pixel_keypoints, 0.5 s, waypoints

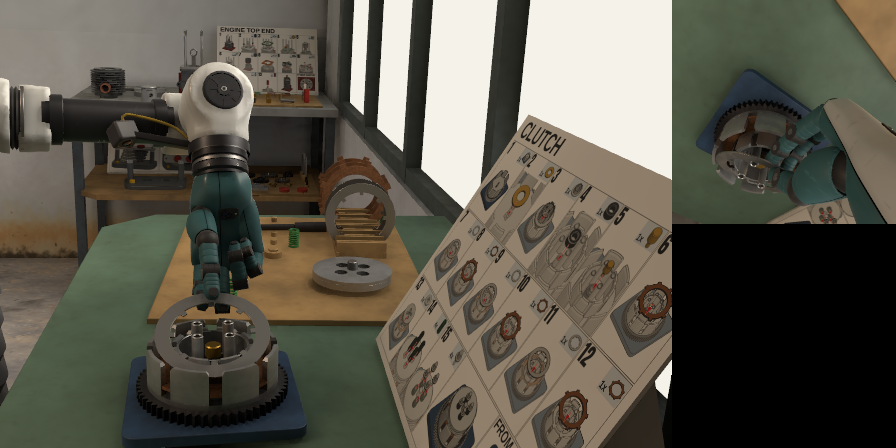R -121 69 769, 16 61 -78, -5 79 61, 0, tips 15 39 124, 25 52 126, 6 52 125, -11 43 56, -22 42 51. Base. Camera 1175, 4 -96 -28

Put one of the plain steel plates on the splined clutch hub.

R373473491375589503376614511t500498500i500504500m500505500r500500500l500500500 B500500500
